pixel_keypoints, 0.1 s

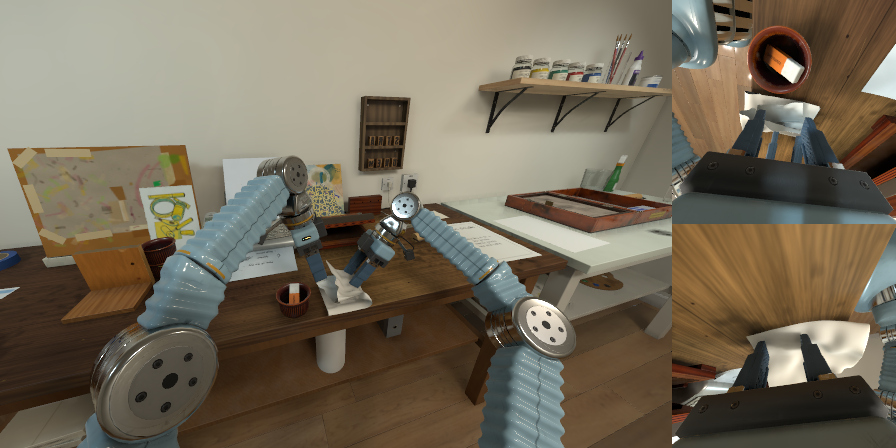R 45 137 596, -59 79 20, 22 39 -89, 45. L -45 102 523, 24 86 45, -30 -38 87, 51. Camera 389, 0 -92 -40

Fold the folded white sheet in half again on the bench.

R544523500 L467494512483539544494575479
